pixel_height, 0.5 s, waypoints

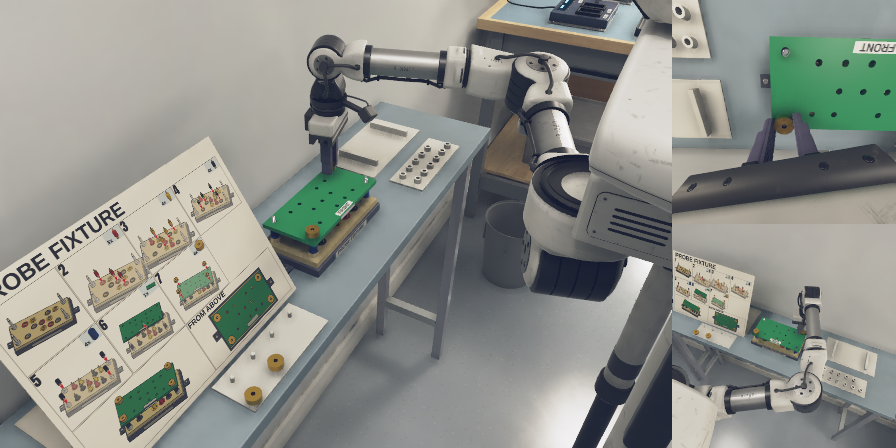R -20 624 1000, 0 100 0, -28 0 -96, 25. Base. Camera 710, -1 61 79, 100 1 0

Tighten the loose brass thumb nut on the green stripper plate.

R329163086499520500475 B500500500
